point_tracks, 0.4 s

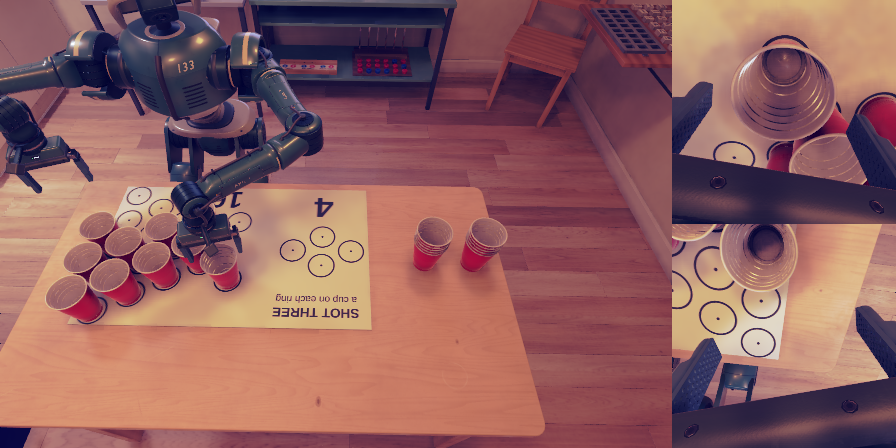R -689 -107 962, 0 58 81, -94 27 -20, 110. L -303 72 957, -1 58 81, -97 19 -15, 110. Base. Camera 975, 1 -58 -81
0: (31.8, 145.1, 0.864)
1: (89.9, 174.5, 0.975)
2: (34.1, 187.2, 0.949)
10: (201.0, 223.8, 0.859)
11: (187.8, 256.8, 0.947)
12: (240.2, 246.3, 0.966)
base: (0.000, 0.000, 0.000)

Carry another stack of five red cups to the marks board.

0: (31.9, 145.1, 0.865)
1: (89.9, 174.5, 0.975)
2: (34.1, 187.1, 0.949)
10: (205.2, 199.5, 0.830)
11: (191.0, 234.1, 0.921)
12: (245.4, 227.5, 0.933)
